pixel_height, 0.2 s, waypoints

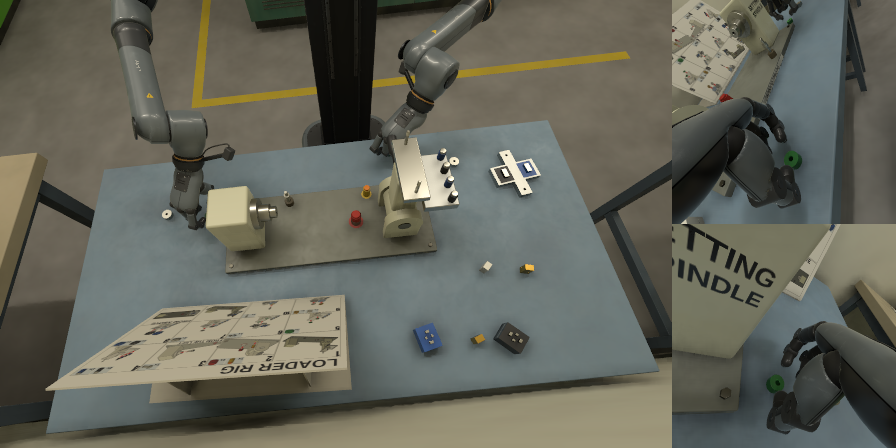R -367 729 352, 0 100 -1, -38 -1 -93, 19, tips 17 21 107, 26 69 108, 6 44 74, -13 40 66. L 104 729 528, -1 100 -1, 73 1 68, 17, tips 18 -23 107, 26 -69 108, 6 -44 74, -13 -40 66. Base. Camera 752, -5 92 40, 100 5 0

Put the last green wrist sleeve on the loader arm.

R206212021502500500501t500501500i500501500m500500500r500500500 L389148021501500499502t500501501i500499500m500500501r500499501 B500500500
